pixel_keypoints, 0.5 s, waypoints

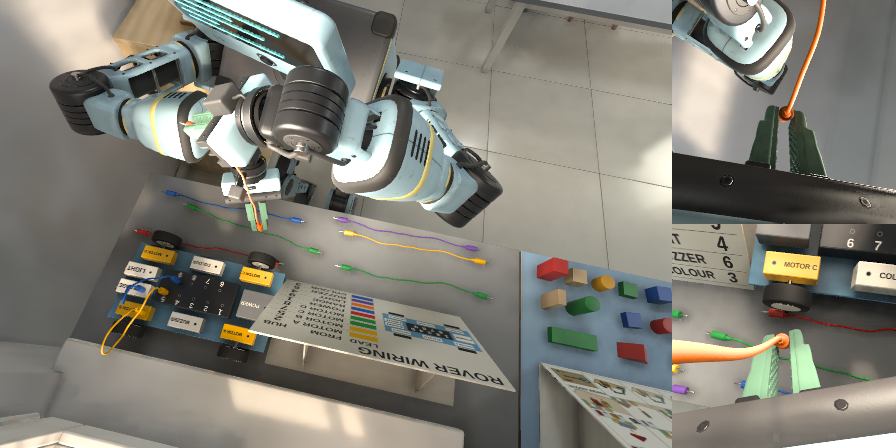R -167 -1 772, 2 79 61, -99 11 -12, 12. L -193 -138 495, -80 -10 59, -38 84 -38, 12. Base. Camera 1565, 5 -39 -92

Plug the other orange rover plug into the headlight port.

R406418463421492465411493467 L432340457371359475380344468 B500500500
